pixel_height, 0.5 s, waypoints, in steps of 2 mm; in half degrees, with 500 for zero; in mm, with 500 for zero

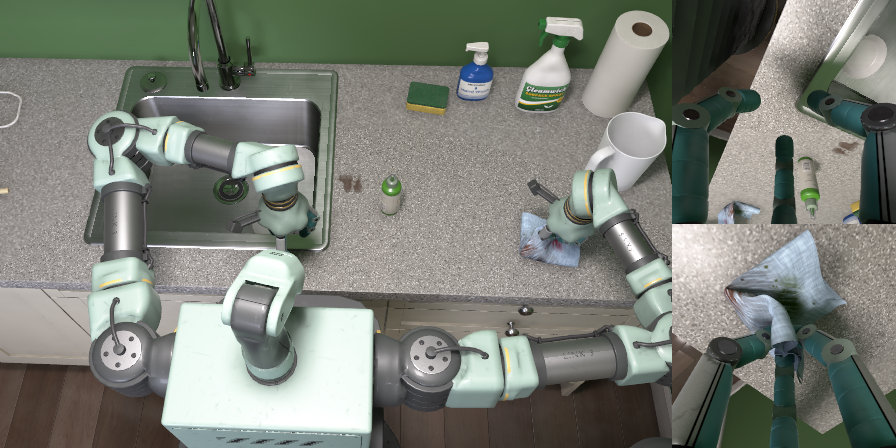R 425 1181 624, 3 98 20, 94 -9 31, 2, tips 0 -9 148, 7 4 148, -8 5 149. L -112 1099 576, 0 100 0, -81 0 58, 46, tips 0 31 147, 27 -15 146, -27 -15 146. Camera 2169, -2 88 48, 100 2 0

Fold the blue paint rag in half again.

R557227495493502499517t500521488i475486482m525485482 L287237535500500500501t500500501i500500500m500499500
